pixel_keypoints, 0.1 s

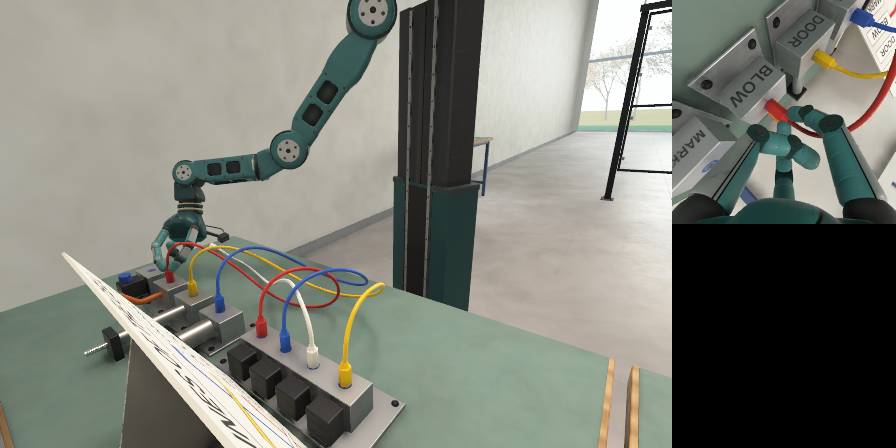R -369 95 759, -2 74 -67, -6 -67 -74, 19, tips 0 29 106, 12 7 154, -9 5 152. Base. Camera 387, -4 -95 -30

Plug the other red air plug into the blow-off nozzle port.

R351500500337563493332554508t500500498i488493494m511494493 B500500500
